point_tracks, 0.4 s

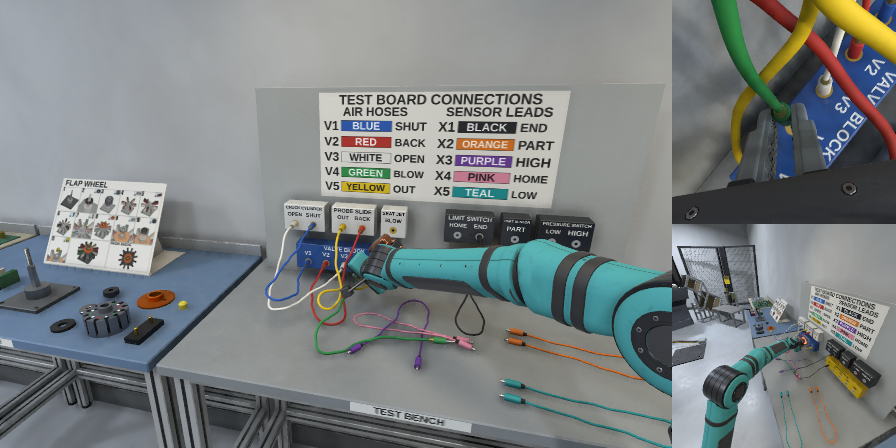R 65 144 1103, -20 22 96, -75 -66 0, 13. Base. Camera 563, -1 -95 -33
0: (371.1, 270.8, 0.989)
1: (363.3, 279.2, 1.103)
2: (354.2, 271.2, 1.103)
base: (0.000, 0.000, 0.000)

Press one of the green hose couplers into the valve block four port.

0: (371.9, 268.6, 1.001)
1: (362.3, 275.6, 1.116)
2: (356.9, 270.8, 1.116)
